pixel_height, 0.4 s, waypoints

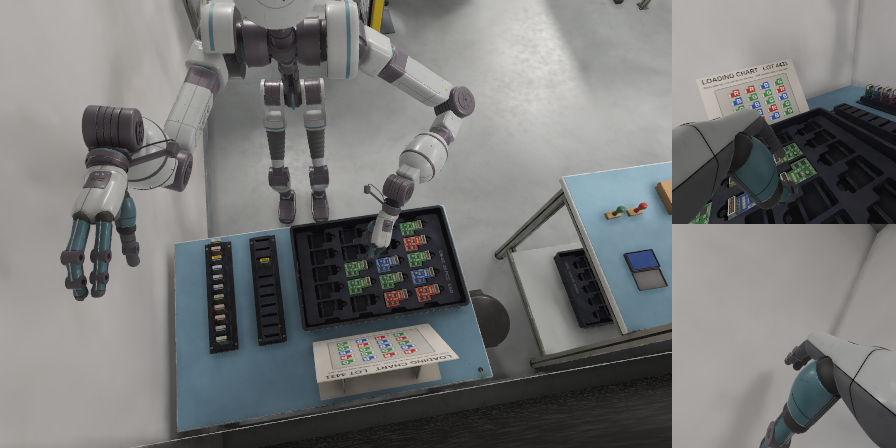R -345 678 209, 4 59 -81, 2 -81 -59, 119, tips 21 -14 152, 30 130 154, 6 130 154. L 131 1456 536, -38 91 -15, -3 15 99, 26, tips 22 -26 153, 22 -90 154, 9 -54 92. Base. Camera 1582, 2 92 40, 100 -2 0

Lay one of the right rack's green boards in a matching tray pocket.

R113269904t500500500i500500500m500500500 L321242131481522460501t500501500i499500500m500500500 B500500500
